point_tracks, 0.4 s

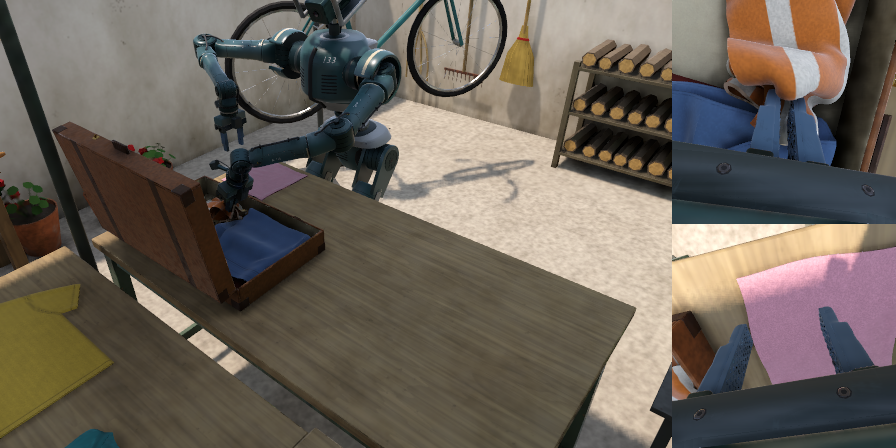R -376 -292 2009, 2 83 56, 65 -44 63, 59. L -340 -56 1764, -28 62 73, 64 -44 62, 8. Base. Camera 1013, -2 -83 -56
0: (228.5, 112.7, 1.942)
1: (224.3, 147.3, 1.984)
2: (240.8, 139.9, 2.034)
10: (235.4, 180.6, 1.676)
11: (233.1, 203.8, 1.773)
12: (226.4, 207.5, 1.756)
base: (0.000, 0.000, 0.000)

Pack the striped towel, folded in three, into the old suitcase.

0: (228.5, 112.7, 1.942)
1: (224.3, 147.2, 1.984)
2: (240.8, 139.8, 2.034)
10: (238.2, 185.1, 1.676)
11: (235.3, 208.3, 1.772)
12: (229.5, 211.6, 1.756)
